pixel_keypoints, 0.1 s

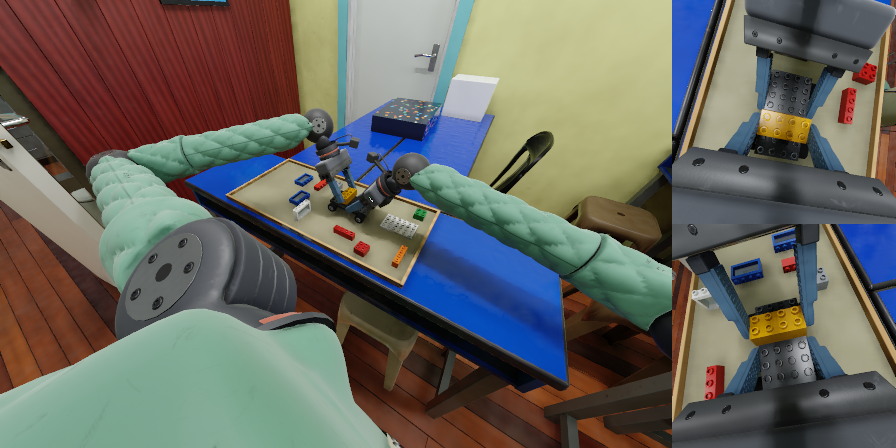R 62 -65 698, -56 29 77, 55 -57 61, 63. L 33 -96 696, 40 82 40, -55 57 -61, 63. Camera 1218, 0 -73 -68

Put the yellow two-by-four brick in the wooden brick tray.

R547444502513477507524460498 L494395494503458499515442491
